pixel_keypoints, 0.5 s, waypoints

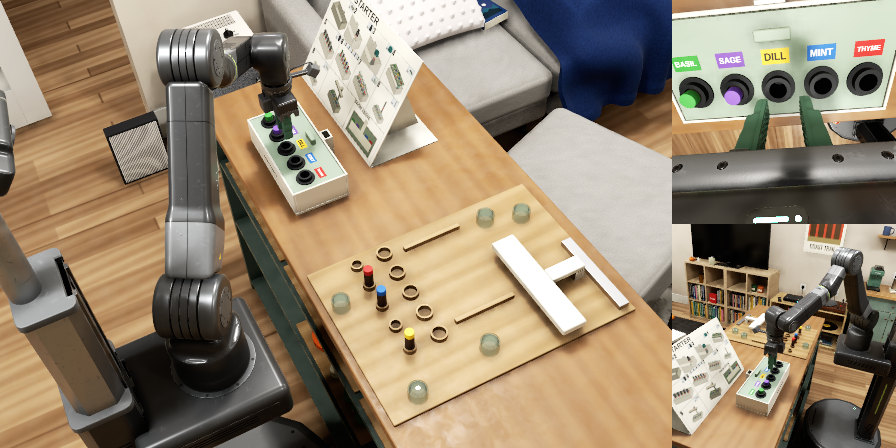R -120 -223 1925, 8 65 75, 42 66 -62, 30. Base. Camera 1432, -8 -66 -75

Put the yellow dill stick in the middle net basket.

R477378436478426440488449437 B500500500
